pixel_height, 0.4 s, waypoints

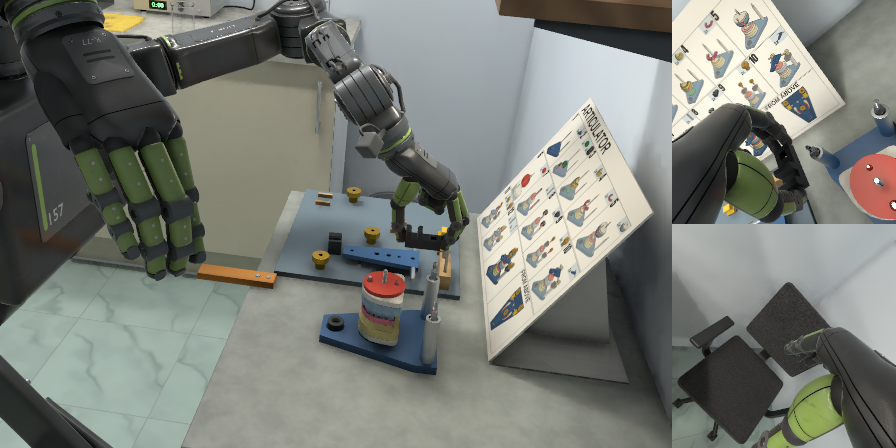R -128 266 457, 0 100 0, 73 0 -68, 96, tips 15 -12 123, 21 106 124, 4 106 125, -13 107 122, -28 104 102. L 160 507 870, 0 100 1, -99 0 13, 46, tips 15 -17 124, 23 -78 125, 7 -78 125, -11 -43 56, -22 -42 51. Base. Camera 645, 3 49 87, 100 -7 0

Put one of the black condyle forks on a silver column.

R139218379 L426266146498500500485t502477495i499511498m499512497r501501500l500500500 B500500500
